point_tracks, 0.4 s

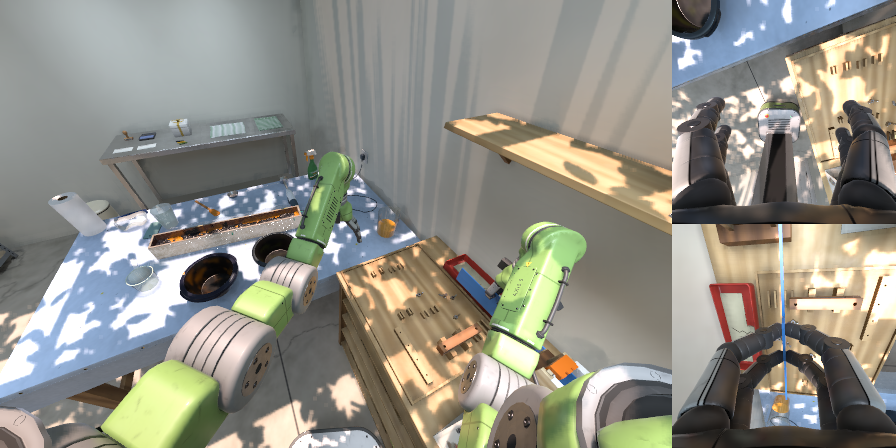R 467 212 635, 12 68 72, -91 37 -19, 0, tips 18 -6 145, 18 7 146, -18 7 146, -18 -6 146. L 3 42 752, 0 73 68, 100 -4 4, 126, tips 18 74 147, 18 -74 147, -18 -74 147, -18 74 147. Base. Camera 838, 0 -73 -69
0: (519.6, 276.2, 0.548)
1: (502.4, 296.3, 0.637)
2: (497.0, 299.4, 0.633)
3: (0.018, -0.006, 0.145)
4: (0.018, 0.007, 0.146)
5: (-0.018, 0.007, 0.146)
6: (-0.018, -0.006, 0.146)
10: (335.9, 207.6, 0.670)
11: (357.4, 234.5, 0.755)
12: (313.9, 236.3, 0.749)
13: (0.018, 0.074, 0.147)
14: (0.018, -0.074, 0.147)
15: (-0.018, -0.074, 0.147)
16: (-0.018, 0.074, 0.147)
base: (0.000, 0.000, 0.000)

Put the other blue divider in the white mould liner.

0: (557.2, 297.1, 0.507)
1: (534.3, 315.3, 0.595)
2: (528.6, 318.8, 0.592)
3: (0.019, 0.009, 0.137)
4: (0.018, -0.018, 0.132)
5: (-0.018, -0.017, 0.132)
6: (-0.018, 0.019, 0.132)
10: (335.9, 207.6, 0.669)
11: (357.4, 234.5, 0.754)
12: (314.0, 236.3, 0.748)
